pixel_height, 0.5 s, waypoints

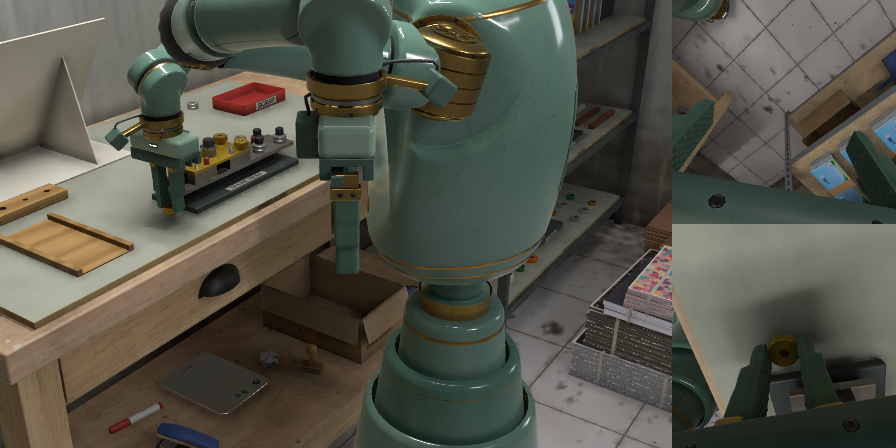R -279 592 1318, 1 100 0, -83 0 55, 23. L 7 363 739, 0 100 0, -1 0 -100, 110. Base. Camera 638, 0 43 90, 100 1 0

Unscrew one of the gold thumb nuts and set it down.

R171207034500505500490 L346228276 B500500500
